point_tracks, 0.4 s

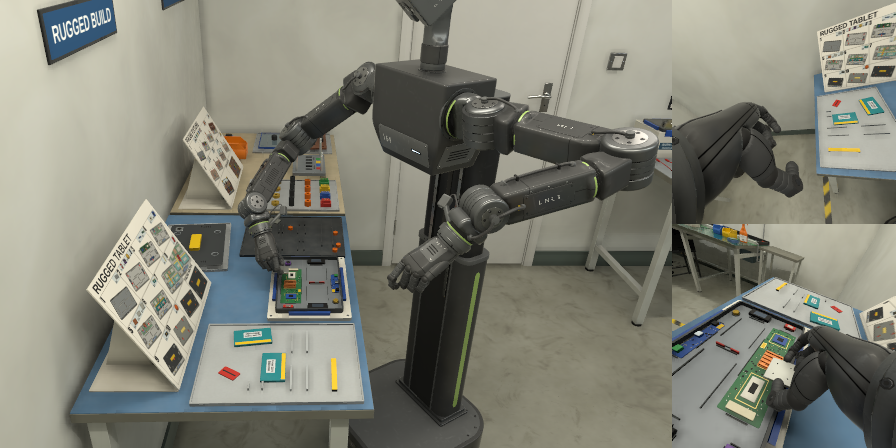R -151 131 1546, 40 80 44, 5 46 -89, 16, tips 14 19 91, 14 58 92, 6 37 55, -8 36 49, -19 34 44. L 135 114 1027, -20 72 66, 84 -22 49, 30, tips 13 -10 91, 13 -69 92, 5 -37 62, -8 -33 56, -18 -32 49. Base. Camera 875, 3 -89 -46
0: (262.1, 235.7, 1.493)
1: (281.8, 265.9, 1.562)
2: (281.3, 272.8, 1.530)
3: (0.014, 0.019, 0.091)
4: (0.014, 0.058, 0.092)
5: (0.006, 0.037, 0.055)
6: (-0.008, 0.036, 0.049)
7: (-0.019, 0.034, 0.044)
10: (426.6, 238.8, 0.947)
11: (417.0, 280.1, 1.039)
12: (396.5, 287.4, 1.015)
13: (0.013, -0.010, 0.091)
14: (0.013, -0.069, 0.092)
15: (0.005, -0.037, 0.062)
16: (-0.008, -0.033, 0.056)
17: (-0.018, -0.032, 0.049)
base: (0.000, 0.000, 0.000)

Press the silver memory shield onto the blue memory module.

0: (271.4, 253.0, 1.428)
1: (290.0, 286.0, 1.491)
2: (289.8, 290.5, 1.472)
3: (0.014, 0.021, 0.089)
4: (0.015, 0.052, 0.090)
6: (-0.008, 0.036, 0.048)
7: (-0.018, 0.034, 0.045)
10: (426.7, 238.9, 0.947)
11: (417.1, 280.2, 1.039)
12: (396.5, 287.5, 1.015)
13: (0.014, -0.010, 0.091)
